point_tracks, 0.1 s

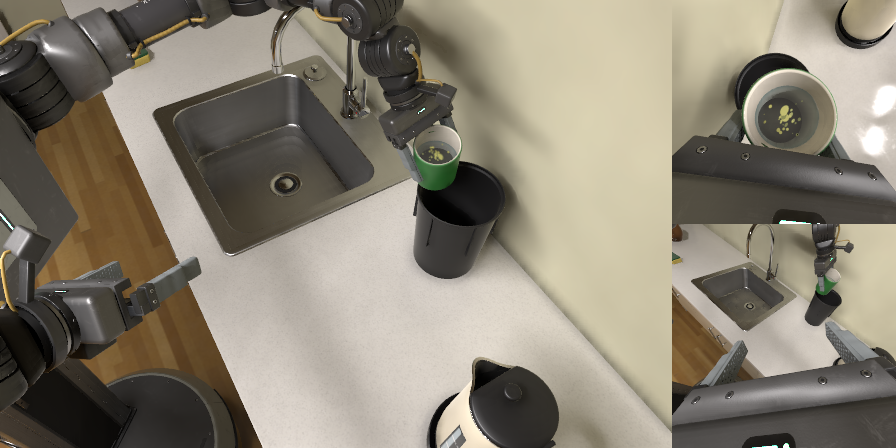R -211 53 593, 40 -32 86, 89 -7 -45, 110. L 173 -110 914, 44 74 51, -80 58 -15, 77. Camera 1846, -1 -60 -80
0: (56.1, 321.0, 0.490)
1: (107.2, 271.8, 0.622)
2: (191.9, 268.1, 0.564)
10: (409.2, 100.3, 0.852)
11: (413.0, 175.3, 0.906)
12: (455.8, 144.0, 0.921)

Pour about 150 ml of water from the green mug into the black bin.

0: (54.8, 321.1, 0.489)
1: (106.2, 271.9, 0.621)
2: (190.9, 268.2, 0.563)
10: (413.8, 88.0, 0.863)
11: (421.9, 159.3, 0.924)
12: (458.7, 129.6, 0.934)
